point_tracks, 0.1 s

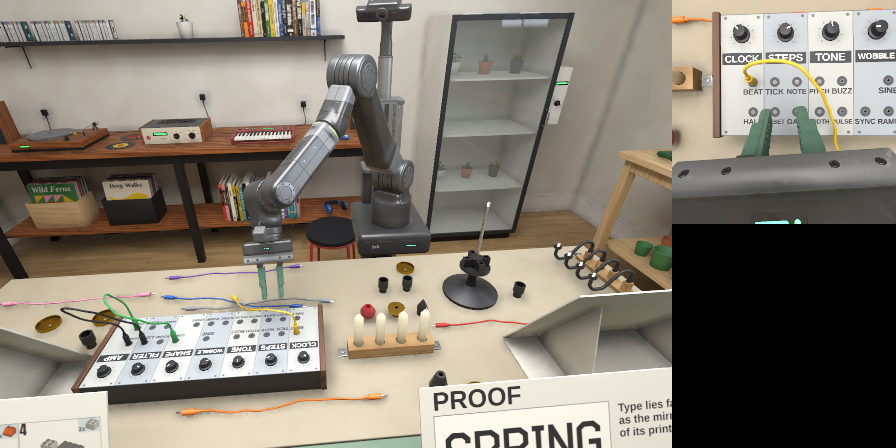R -147 159 808, 8 100 4, -99 9 -11, 26. Base. Camera 668, -2 -87 -49
0: (266.9, 240.3, 0.803)
1: (281.8, 290.5, 0.811)
2: (261.7, 292.7, 0.805)
base: (0.000, 0.000, 0.000)

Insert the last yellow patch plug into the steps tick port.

0: (244.4, 242.5, 0.778)
1: (261.1, 289.4, 0.817)
2: (241.0, 291.8, 0.810)
